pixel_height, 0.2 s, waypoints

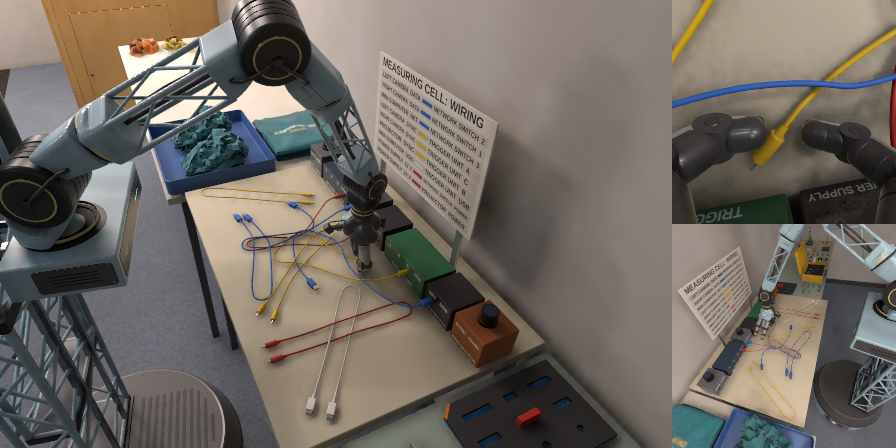R 71 903 992, -2 100 9, -21 -9 97, 23, tips 0 -24 157, 30 124 158, 0 23 160, -30 125 157. Base. Camera 909, 1 62 79, 100 -1 0

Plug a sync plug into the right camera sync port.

R357258005500500500496t500503500i500501499m500497500r500500500 B500500500
